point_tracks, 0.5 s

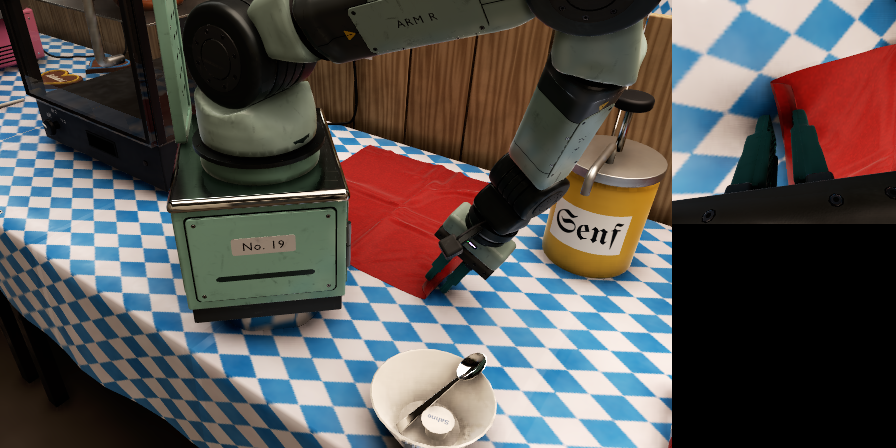R 162 81 876, -35 60 72, -72 -66 20, 18. Camera 573, 0 -83 -55
0: (483.2, 229.2, 0.790)
1: (450.4, 284.5, 0.872)
2: (431.6, 267.6, 0.880)

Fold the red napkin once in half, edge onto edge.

0: (486.9, 178.4, 0.787)
1: (472.2, 249.7, 0.855)
2: (446.0, 233.9, 0.872)
